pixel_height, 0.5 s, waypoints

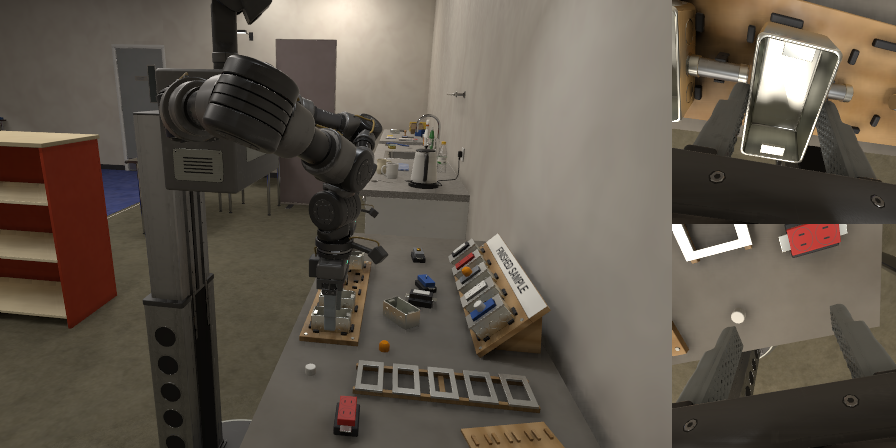R 4 412 777, 0 100 0, -13 0 -99, 70. L 51 516 1383, 3 100 -9, -14 -9 -99, 53. Base. Camera 619, 1 29 96, 100 -2 0

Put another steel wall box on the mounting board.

R332312207499501499500 L346255092500500500489 B500500500
